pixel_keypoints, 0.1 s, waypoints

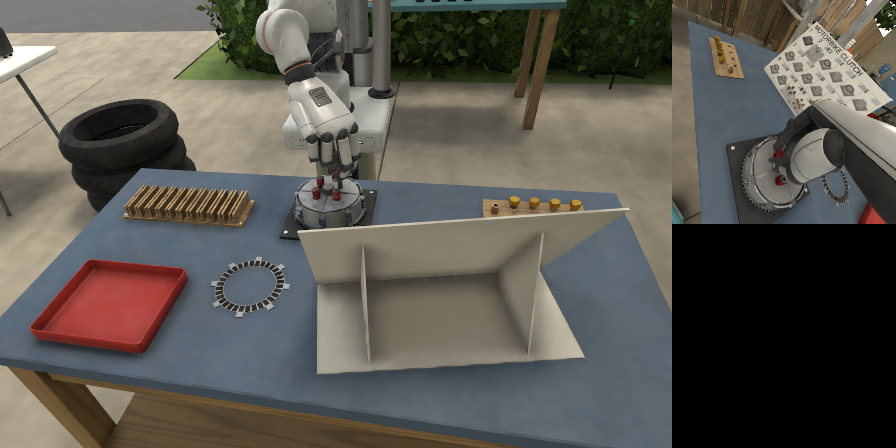R 4 -119 967, 7 76 65, 55 51 -66, 7, tips 22 51 176, 34 82 178, 9 78 178, -14 61 79, -31 60 72. Base. Camera 636, -7 -77 -64

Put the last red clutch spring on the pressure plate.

R497346506499418503504424508t500509497i499494498m500496498r500500500l501499501 B500501500
